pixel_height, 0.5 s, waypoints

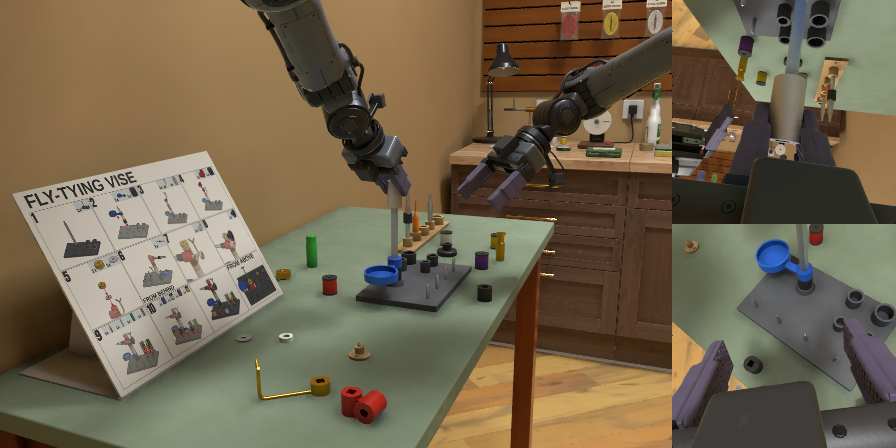R 259 251 1187, -72 64 -27, -35 0 94, 94. L 102 224 1170, 43 69 58, -80 -1 60, 24. Base. Camera 424, -1 24 97, 100 3 0

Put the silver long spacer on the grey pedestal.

R480195174 L395191188500500500477 B500500500
